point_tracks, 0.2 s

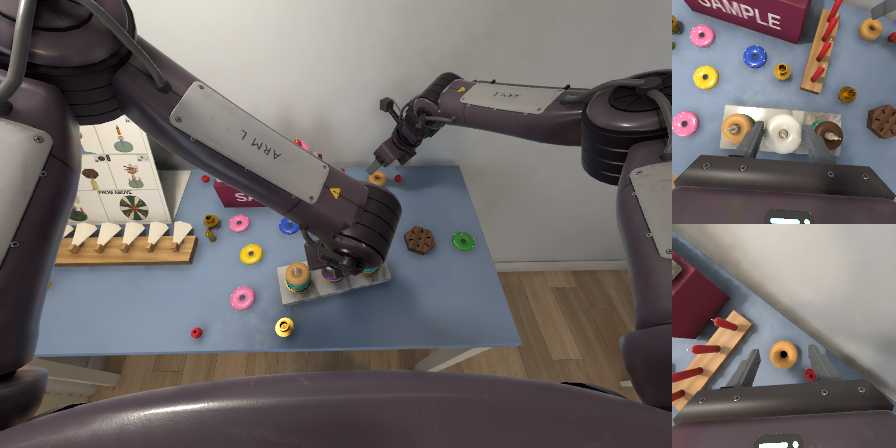R 122 -167 787, -30 25 92, 71 -58 39, 68. L -6 61 592, -10 16 98, 97 -20 14, 56. Base. Head -2 56. Camera 633, 0 -55 -83
0: (402.0, 139.1, 0.676)
1: (368.8, 170.2, 0.770)
2: (389.9, 154.0, 0.804)
10: (338.9, 248.6, 0.474)
11: (349.8, 248.9, 0.597)
12: (313.9, 256.9, 0.586)
base: (0.000, 0.000, 0.000)
head: (-0.036, 0.979)

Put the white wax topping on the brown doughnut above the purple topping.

0: (401.9, 139.1, 0.676)
1: (368.8, 170.2, 0.770)
2: (389.9, 154.0, 0.804)
10: (338.8, 249.6, 0.477)
11: (349.1, 249.8, 0.600)
12: (314.6, 257.6, 0.590)
